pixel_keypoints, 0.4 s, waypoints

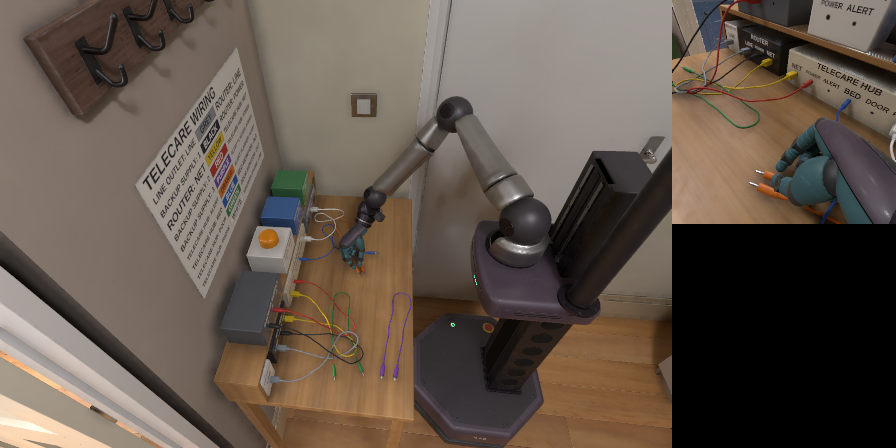R 68 136 1263, 21 93 30, -95 27 -17, 0, tips 15 38 124, 16 57 125, 6 44 75, -10 40 66, -22 39 59. Base. Camera 1845, -6 -68 -73

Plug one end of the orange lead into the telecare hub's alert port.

R513514502524560502515564501t500507499i500495500m500500499r500500500l500500500 B500500500
